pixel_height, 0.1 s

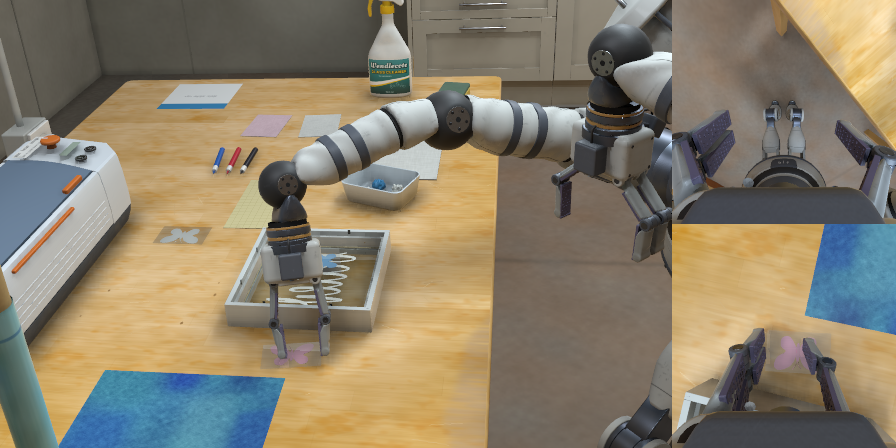R -105 749 1005, 5 91 -40, -100 3 -5, 49. L 291 555 930, -1 100 0, -57 -1 82, 120. Camera 773, -4 48 87, 100 8 0

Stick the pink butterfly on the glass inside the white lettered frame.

R294346017500500503497 L600234217500500500500
